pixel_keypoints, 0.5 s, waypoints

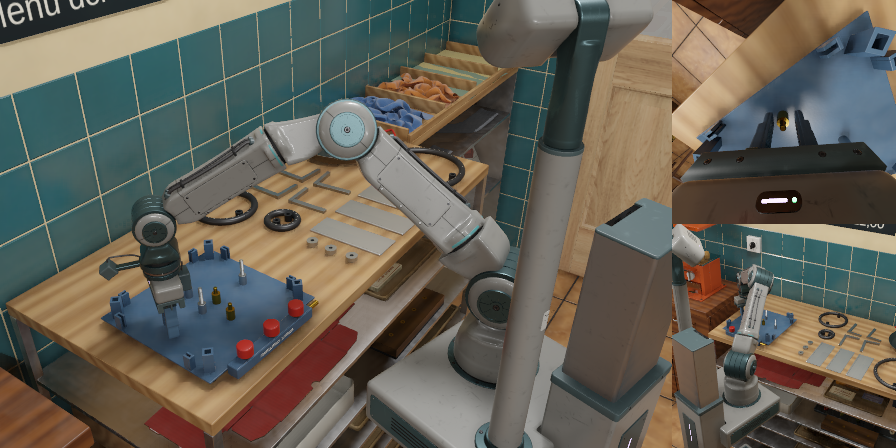R -303 184 1236, 0 85 53, -41 -48 78, 30. Base. Camera 845, 0 -85 -53

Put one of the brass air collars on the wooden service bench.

R326569500337655506333640494 B500500500
